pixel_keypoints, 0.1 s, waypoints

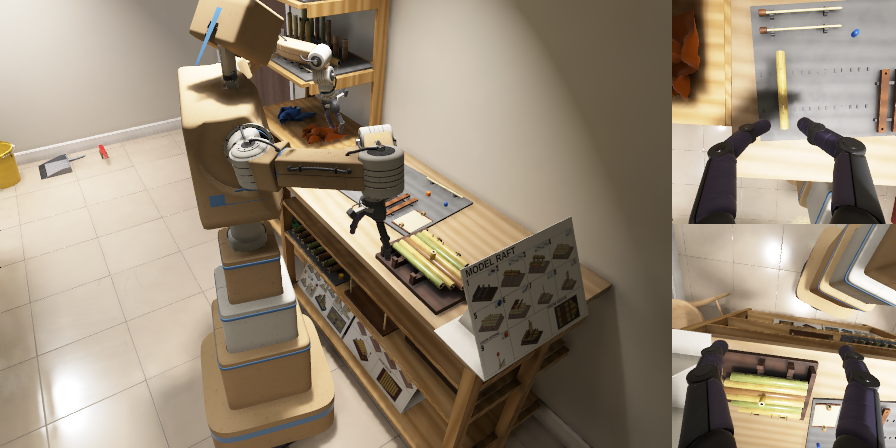R 93 51 1273, -3 83 56, -61 -46 65, 126, tips 0 -74 146, 0 74 147. L 2 -390 1860, 20 68 71, 61 48 -63, 31, tips 0 24 146, 0 -23 147. Base. Camera 1010, 1 -80 -60

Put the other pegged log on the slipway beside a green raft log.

R535471500550545500516507500t500500500i500500500 L493323505502363507497357503t500494498i500510497 B500500500
